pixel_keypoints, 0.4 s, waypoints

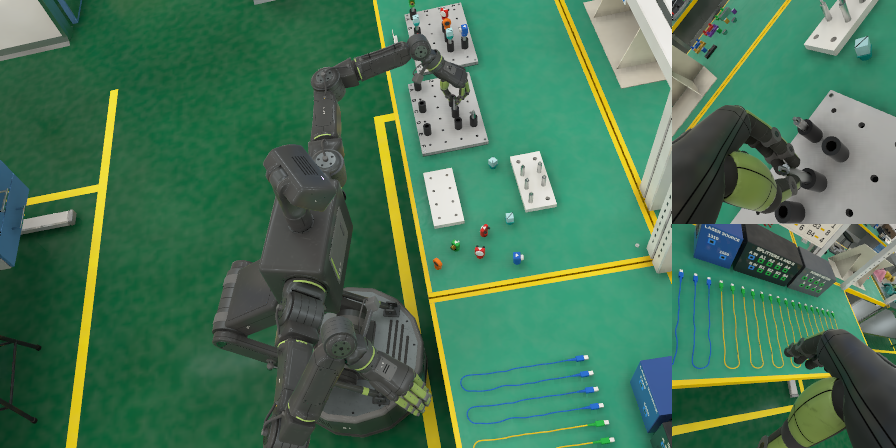R 140 346 1460, 19 53 83, 86 31 -40, 96, tips 15 -12 123, 21 106 124, 4 106 125, -13 107 122, -28 104 102. L 377 -397 2167, 18 53 83, -94 -16 31, 5, tips 15 -35 124, 24 -55 126, 6 -56 125, -10 -42 59, -21 -41 54. Camera 1750, -19 -53 -83

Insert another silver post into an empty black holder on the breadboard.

R557710500540723500589756500 L615281510614320509619321510t501496499i499504499m501501499l500501500
